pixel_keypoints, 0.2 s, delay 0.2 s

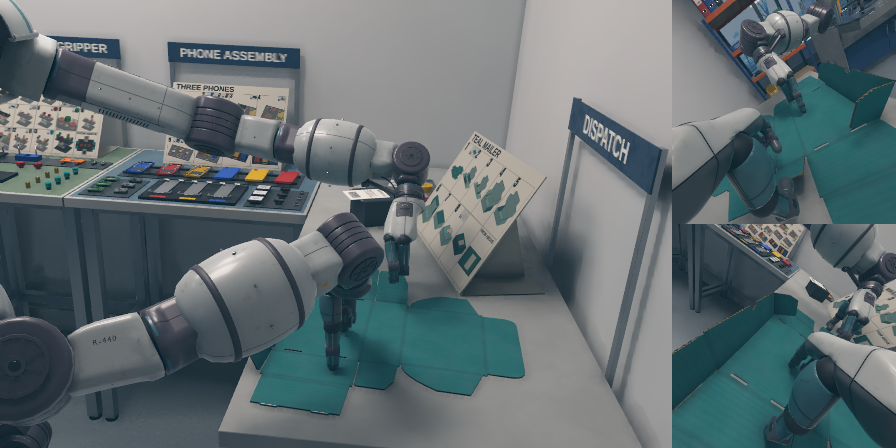R 3 207 1079, -4 94 33, 13 -32 94, 67, tips 22 2 154, 19 124 153, 9 55 83. L 120 114 1273, -5 97 23, 9 -22 97, 28, tips 24 -24 134, 25 -90 135, 9 -54 93. Base. Camera 1447, 4 -93 -36

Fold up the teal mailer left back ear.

R503594509497705504503673501t500497500i503492502m500500506 L561505465555587464555597467t501496499i500500500m500500500 B500500499
